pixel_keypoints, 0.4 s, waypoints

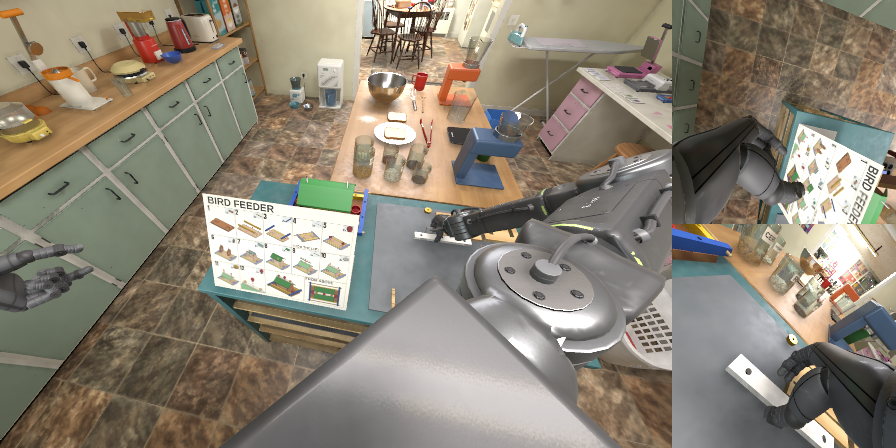R 351 35 792, 4 62 78, 16 -78 61, 39, tips 12 13 104, 20 65 106, 5 65 105, -8 34 55, -18 33 50. L -425 61 369, 60 -30 74, 32 -76 -57, 25, tips 13 -13 105, 13 -66 106, 6 -37 62, -8 -34 56, -18 -33 50. Base. Head -35 52. Camera 685, 0 -62 -79

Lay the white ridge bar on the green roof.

R609485521597529514596506522t500500500i500500500m500500500r500500500l500500500 L122614500238538496248568504t500500500i500500500m500500500r500500499l500500500 B500500500 E501500
